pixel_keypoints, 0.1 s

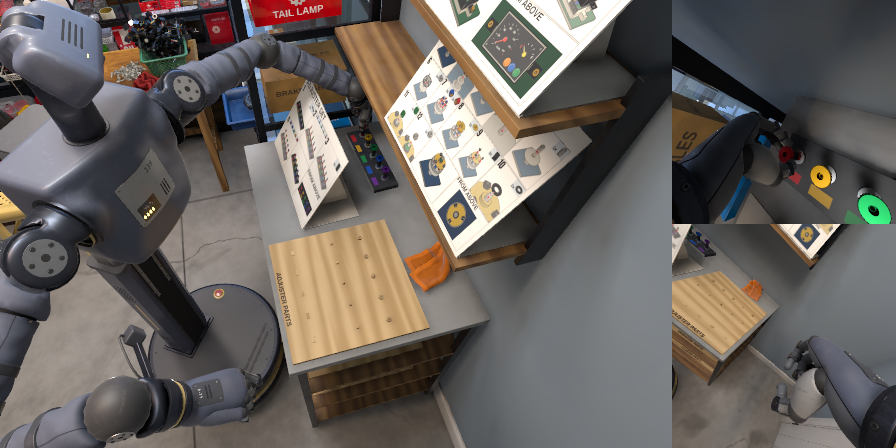R -172 293 690, 1 58 81, 93 -31 22, 11, tips 17 28 107, 17 66 108, 6 43 74, -10 40 66, -21 39 60. L 100 -360 1508, -4 69 73, -30 69 -66, 19, tips 16 -31 124, 24 -64 125, 6 -65 125, -10 -40 63, -21 -39 57. Base. Camera 1082, -1 -58 -81

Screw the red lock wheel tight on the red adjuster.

R380731500387767499408753501t500500500i500500500m500500499r500500500l500500499 L531309498525354504528350495t500488496i499506498m500507497r500500498l501500498 B500500500
